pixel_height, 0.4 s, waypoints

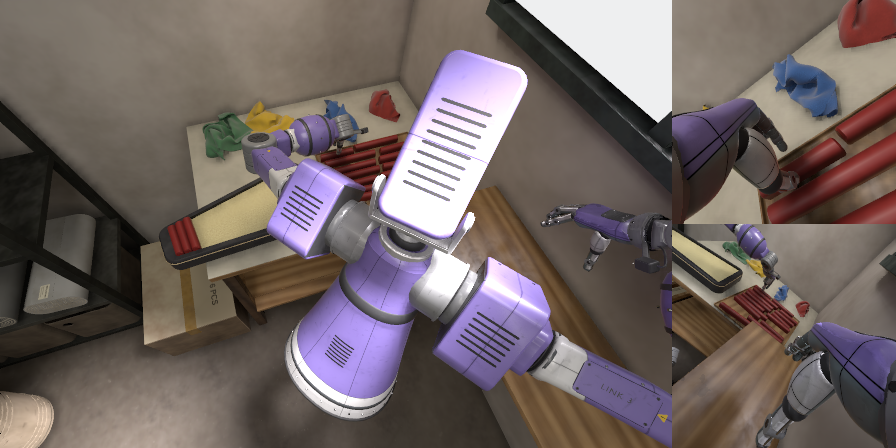R 500 634 325, 0 100 0, -43 0 90, 96, tips 15 -12 123, 21 106 124, 4 106 125, -13 107 122. L 5 950 899, 0 100 -1, 30 -1 -95, 18, tips 15 -24 125, 15 -70 125, 6 -44 74, -10 -40 66. Base. Camera 1006, 0 86 51, 100 0 0

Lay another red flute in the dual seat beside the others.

R567242373500501500500 L336147052500501500497t501496499i500502500m500500500r500500499 B499500500
